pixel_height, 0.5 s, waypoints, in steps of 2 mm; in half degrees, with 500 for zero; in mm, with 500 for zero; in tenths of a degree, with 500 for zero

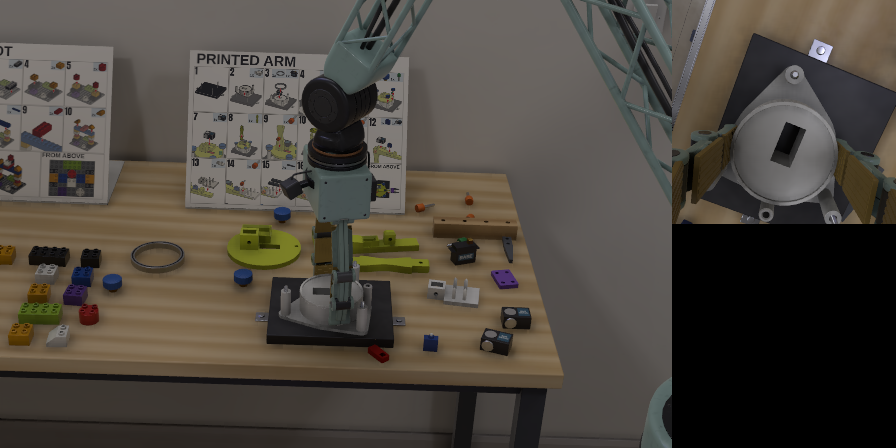R 27 961 1524, 0 100 0, -24 0 97, 101. Base. Camera 1813, 2 48 88, 100 -4 0

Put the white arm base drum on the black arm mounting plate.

R330292426500500500515
